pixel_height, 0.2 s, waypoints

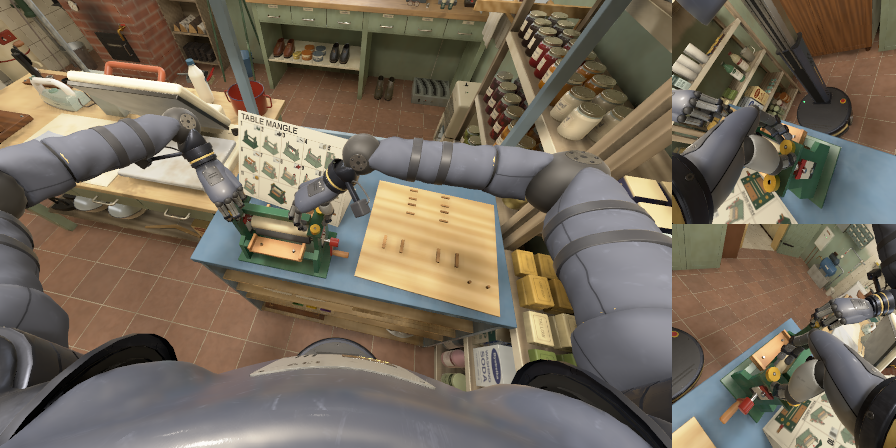R -54 504 311, 0 100 0, -99 0 -13, 36, tips 15 21 125, 24 72 125, 7 72 125, -10 41 66, -22 39 59. L -281 527 360, 0 100 0, -62 0 79, 20, tips 15 -30 125, 24 -63 126, 7 -66 126, -10 -40 66, -21 -39 59. Base. Camera 748, 0 85 52, 100 0 0

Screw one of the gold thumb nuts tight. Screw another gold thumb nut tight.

R313222244500500500499t499501499i500501500m500500500r500500500l500500500 L229211220500502500485t500495499i500501500m500504499r500500500l500500500 B500500500
